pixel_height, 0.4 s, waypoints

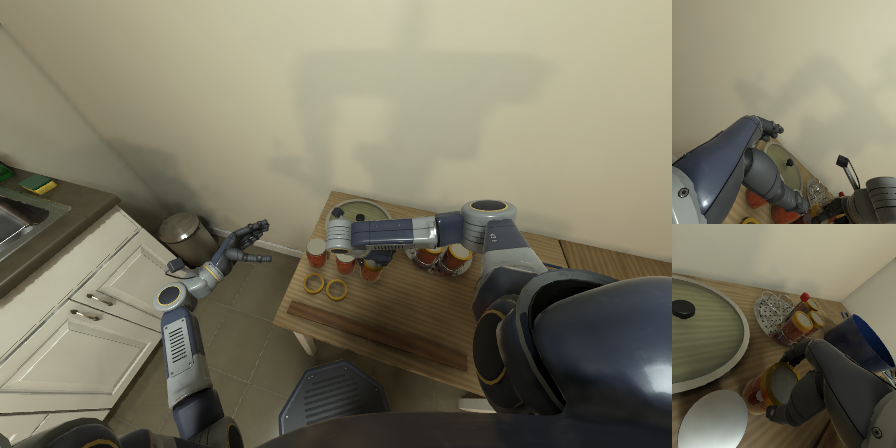R 119 630 349, 3 100 2, 94 -3 33, 63, tips 14 7 125, 24 84 125, 6 86 125, -10 43 56, -22 42 51. L -192 508 338, 96 7 27, 27 0 -96, 96, tips 15 12 123, 21 -106 124, 4 -106 126, -12 -107 122, -27 -103 103. Base. Camera 743, 0 79 61, 100 0 0

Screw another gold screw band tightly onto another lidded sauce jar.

R372257116500501500485t503537493i498483498m501482496r500500500l501499501 L264239235t501501500i500501501m500500500r500500500l499499500 B500500500
